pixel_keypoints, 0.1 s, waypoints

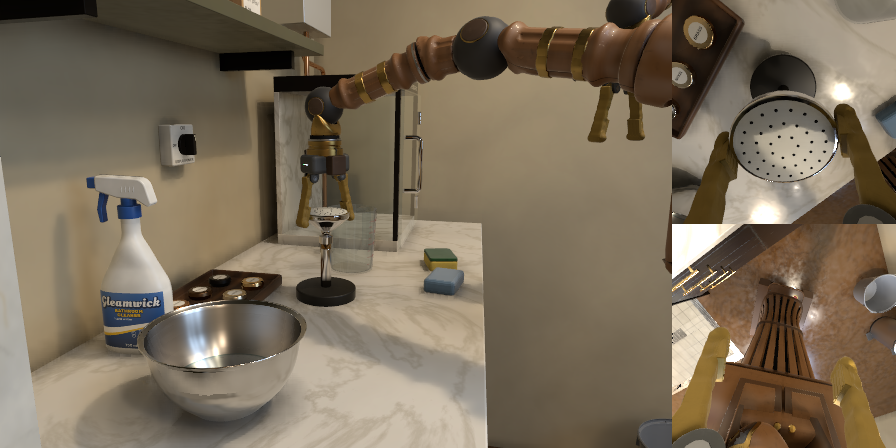R 502 -160 896, 1 98 20, 87 -11 48, 100. L -19 -13 974, 1 98 20, 80 -13 59, 94. Camera 349, 0 -98 -21

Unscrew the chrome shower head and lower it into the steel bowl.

R786261499757367499797364499 L488394499509481495468491504
